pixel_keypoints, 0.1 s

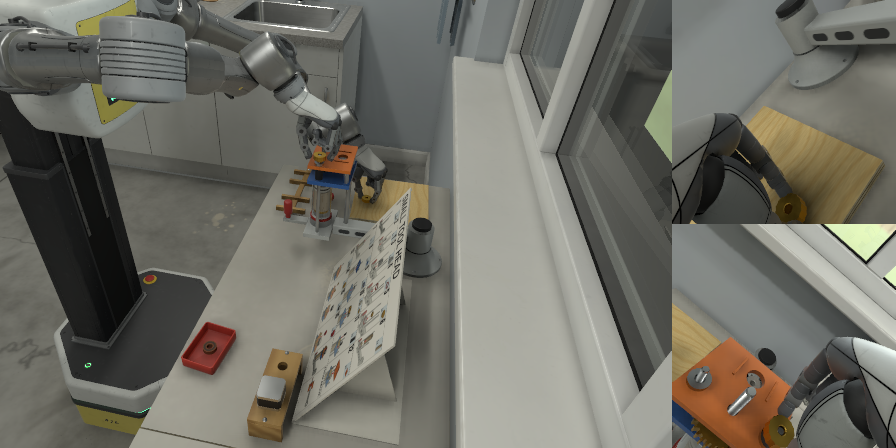R -36 -154 1051, -6 80 60, 99 11 -4, 18, tips 15 27 134, 16 75 136, 7 47 73, -11 44 65. L 90 -79 1396, -5 79 61, -86 -35 38, 12, tips 15 -30 134, 17 -68 135, 7 -49 68, -11 -47 60. Base. Camera 816, 5 -79 -61

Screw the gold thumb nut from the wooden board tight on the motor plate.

R485317498473397491492392507t500500500i500500500m500500506r500500505 L534405500527456498533460502t501486496i501514496m500501501r500500500 B500500500
